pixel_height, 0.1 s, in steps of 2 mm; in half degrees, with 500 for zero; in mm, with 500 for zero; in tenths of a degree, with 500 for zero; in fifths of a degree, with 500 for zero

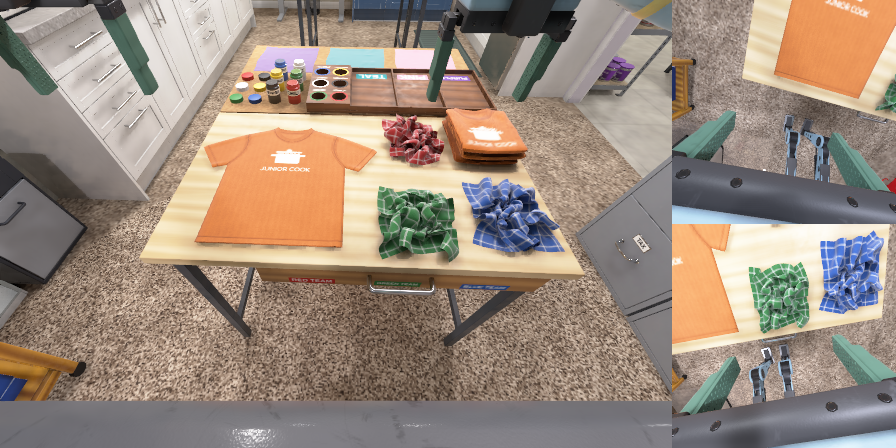R 193 182 367, 0 100 0, 100 0 0, 110. L -277 147 318, 0 100 0, 100 0 0, 110. Base. Head 0 53. Camera 1272, 0 80 61, 100 0 0

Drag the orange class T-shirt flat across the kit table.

R477089545 L093080562 B516534494
